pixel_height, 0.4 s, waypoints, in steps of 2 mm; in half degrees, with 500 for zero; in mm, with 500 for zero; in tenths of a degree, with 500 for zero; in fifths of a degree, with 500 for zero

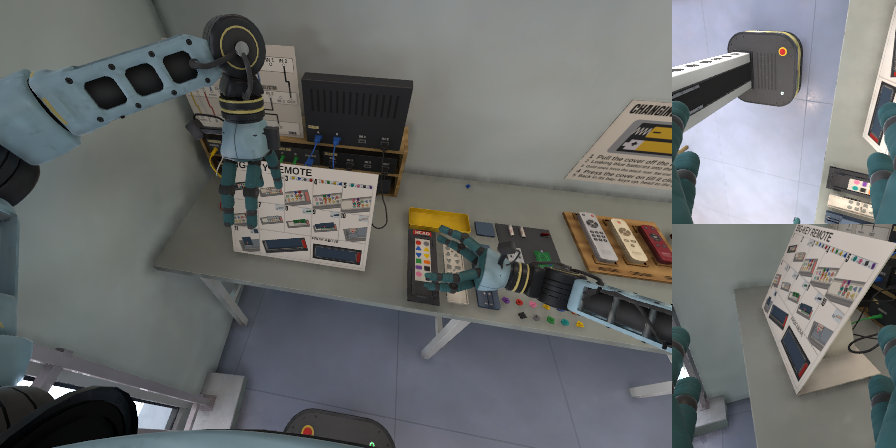R 222 519 315, -89 17 41, 42 0 91, 112, tips 19 -66 131, 19 66 131, -19 67 131, -19 -66 131. L -138 347 329, -4 96 -29, 14 29 95, 112, tips 19 66 131, 19 -66 131, -19 -66 131, -19 66 131. Base. Head 9 52. Camera 1552, 0 79 62, 100 0 0

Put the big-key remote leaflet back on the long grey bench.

R437257517500500500500i500500500m500500500r500500500 L254198603500500500500i500500500m500500500r500500500 B500500500
